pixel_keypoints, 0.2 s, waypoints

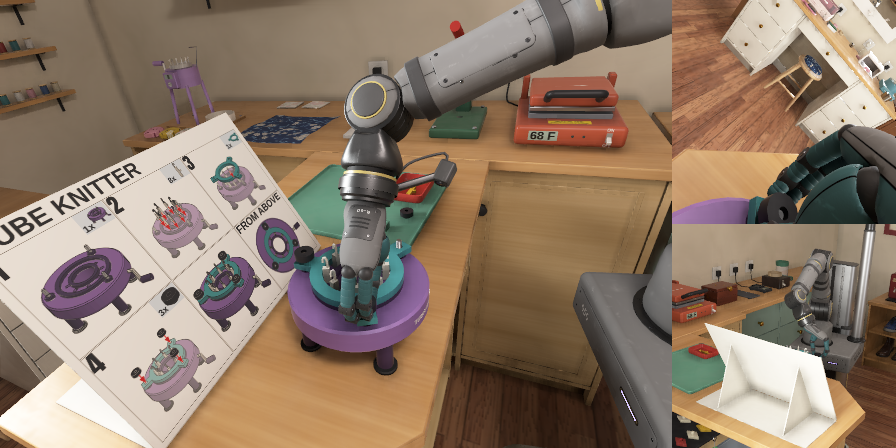R 38 90 436, 11 85 52, -40 52 -76, 18, tips 10 25 104, 16 53 105, 3 57 105. Base. Camera 425, -11 -85 -52

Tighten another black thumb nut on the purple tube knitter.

R524479501534605489528625514t508533484i500480491m500486494 B500500500
